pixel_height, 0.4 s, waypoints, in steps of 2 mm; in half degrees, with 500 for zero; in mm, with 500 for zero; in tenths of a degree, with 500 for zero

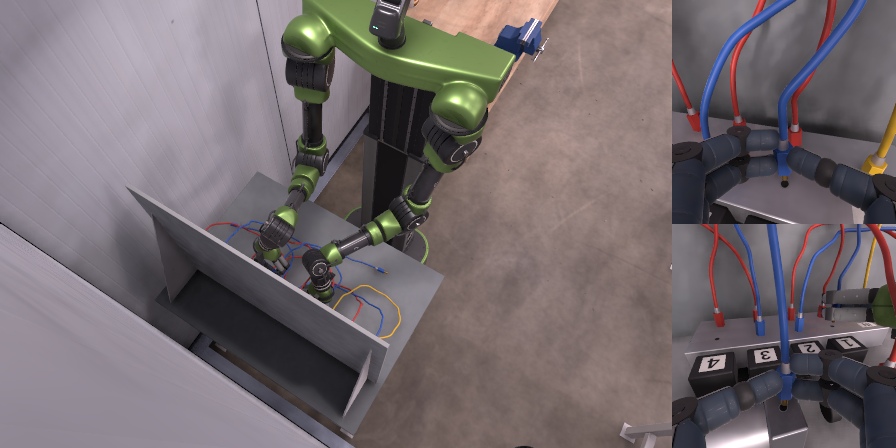R -252 1609 570, 9 93 -35, 88 -24 -42, 4, tips 0 -9 126, 12 12 130, -12 12 131. L -140 1747 499, -38 92 -12, 75 23 -62, 5, tips 0 10 125, 12 -11 130, -12 -11 131. Base. Camera 2692, -3 91 42, 100 3 0

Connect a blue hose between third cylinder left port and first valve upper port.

R271274542502500499496t500512493i500488493m500487492 L307306473499499501495t500489493i500512493m500513493 B500500500
